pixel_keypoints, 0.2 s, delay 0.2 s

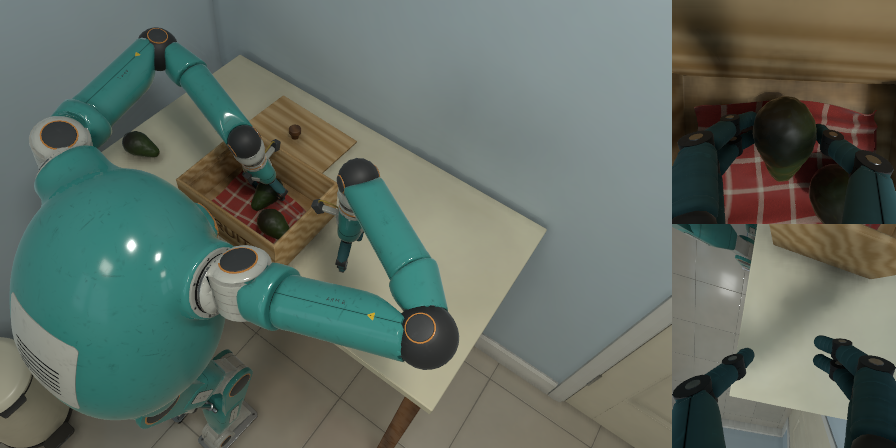R 26 54 1113, -5 56 82, 30 -78 55, 65, tips 0 -42 145, 12 41 146, -12 41 146. L -172 -91 1375, 12 38 92, 79 52 -31, 58, tips 0 39 145, 12 -36 146, -12 -36 147. Base. Camera 1135, 6 -57 -82

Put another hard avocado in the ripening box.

R516488500505564498517511501t500500500i500500500m500500500 L421413499445459499421434500t500505500i500495500m500495500
